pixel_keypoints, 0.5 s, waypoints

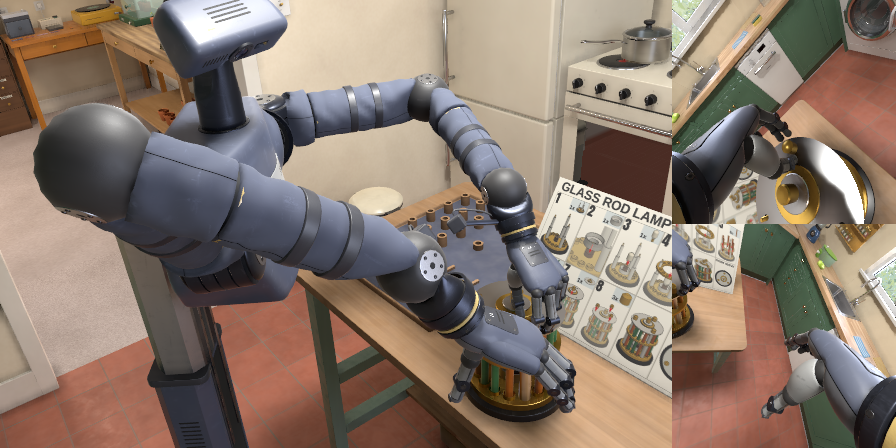R 201 196 734, 11 86 49, 99 -8 -8, 96, tips 15 -12 123, 21 106 124, 4 106 125, -13 107 122, -28 104 102. L 322 160 1041, 10 87 49, -36 -43 83, 30, tips 16 -24 124, 24 -69 126, 7 -69 126, -10 -41 66, -21 -40 59. Base. Camera 892, -11 -86 -49

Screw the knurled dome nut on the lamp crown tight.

R671626500 L694553500681633496702652504t500500500i500500500m500500500r500500500l500500501 B500500500
